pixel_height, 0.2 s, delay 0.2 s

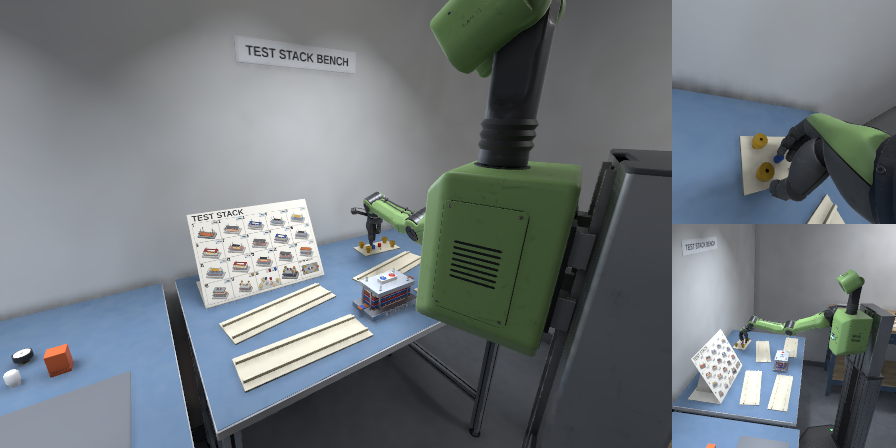R 156 493 1228, 3 100 0, 17 -1 99, 36, tips 15 21 124, 24 72 125, 6 72 125, -10 40 66. Base. Camera 559, 0 32 95, 100 -1 0

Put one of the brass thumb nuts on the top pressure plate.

R368243045500498502499t500500500i500500500m500500500r500500500
